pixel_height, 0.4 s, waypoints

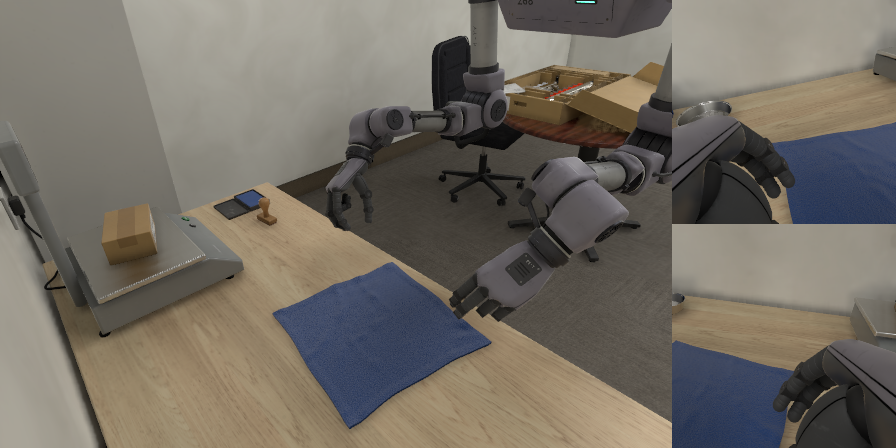R 8 503 861, 22 87 -44, -89 0 -46, 41, tips 15 19 125, 23 74 125, 5 74 125, -11 40 66, -27 38 59. L 187 501 581, -30 87 39, 80 1 60, 41, tips 15 -18 125, 23 -74 125, 5 -75 125, -11 -40 66, -27 -38 60. Base. Camera 649, -4 51 86, 100 7 0

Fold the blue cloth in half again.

R338270060495496510500t500500499i500500500r500500500l500500500 L417345062493511507501t500501500i500500500r500500500l500500499
